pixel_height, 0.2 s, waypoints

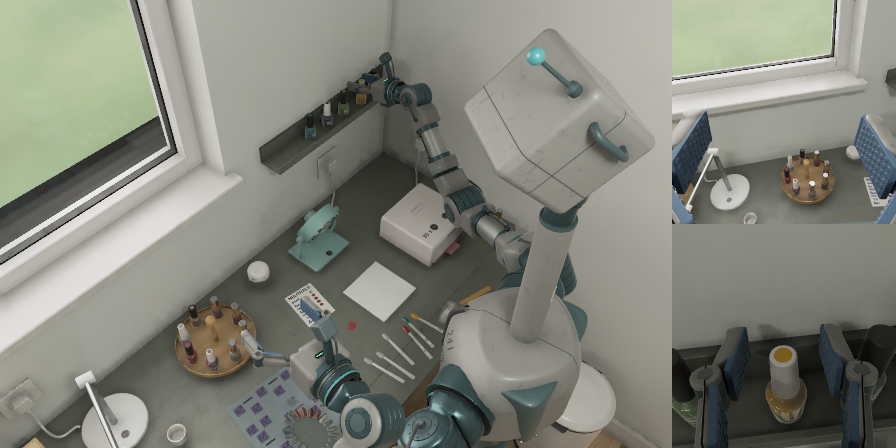R 64 1014 1453, -66 27 70, 73 1 69, 50. L -95 759 487, -64 7 76, 76 13 63, 96. Base. Camera 1402, 0 75 66, 100 0 0

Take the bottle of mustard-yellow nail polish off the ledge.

R358082384500500500500 L273317643500500500500 B500500500
